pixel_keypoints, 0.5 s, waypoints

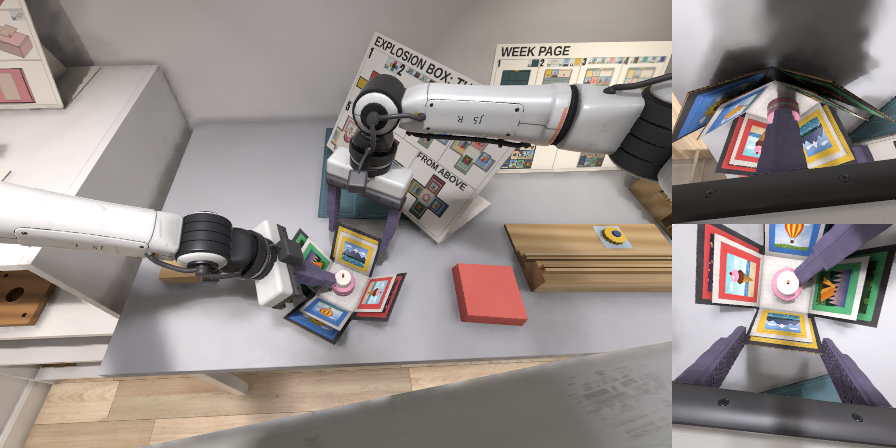R 44 20 573, -5 67 74, -89 -37 27, 97. L -16 107 562, 57 33 75, -30 -77 56, 0. Base. Head -10 54. Camera 564, 0 -59 -81

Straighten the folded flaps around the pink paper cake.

R523454458538557429484521430 L447562504488574507492591501 B500500500 E500500
